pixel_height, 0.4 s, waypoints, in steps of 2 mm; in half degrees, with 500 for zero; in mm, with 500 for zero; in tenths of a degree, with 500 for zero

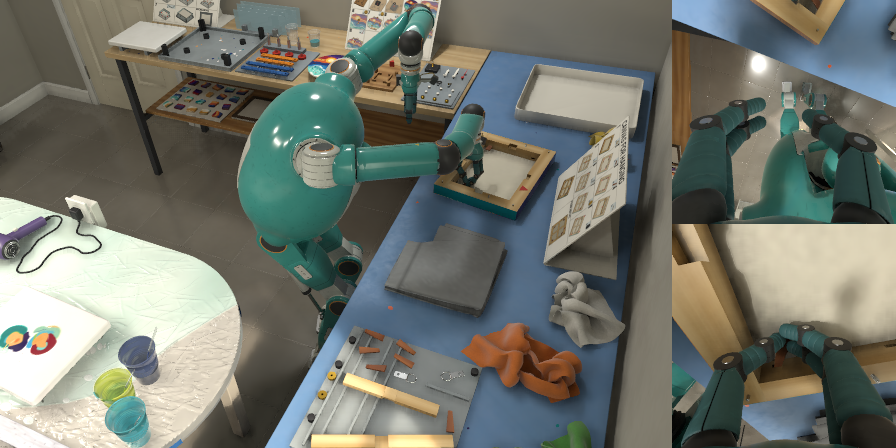R 356 1200 1520, 0 100 -9, 75 -6 -66, 0, tips 0 -7 144, 12 3 144, -12 10 147. L 168 975 1584, 1 100 1, -14 1 -99, 40, tips 0 29 146, 12 -28 147, -12 -28 147. Base. Camera 2027, -4 67 74, 100 7 0

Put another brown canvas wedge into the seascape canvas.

R466179414501500498500t500506497i500499500m500492496 L409113526500500500501t500500500i500500500m500500500 B500500500
